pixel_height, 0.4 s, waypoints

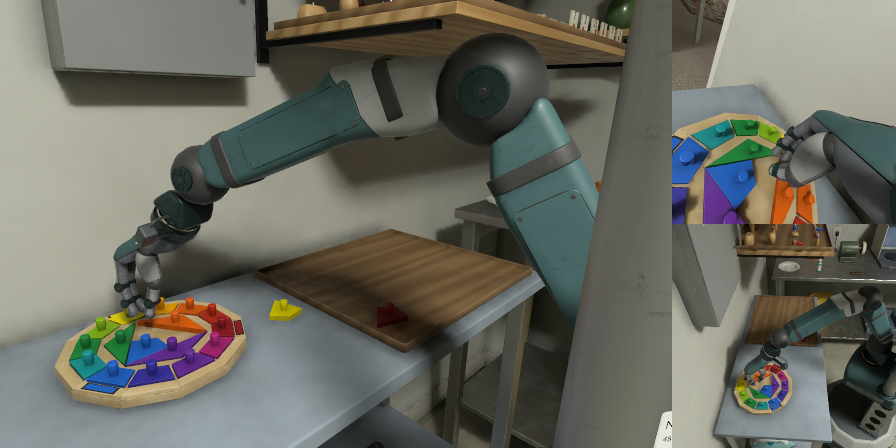R -283 303 590, -3 100 -4, -88 -1 47, 9, tips 15 34 124, 25 58 126, 7 59 125. Base. Camera 367, 0 28 96, 100 -1 0

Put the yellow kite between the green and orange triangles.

R142300073500500500515t500493500i499508499m500507500 B500500500
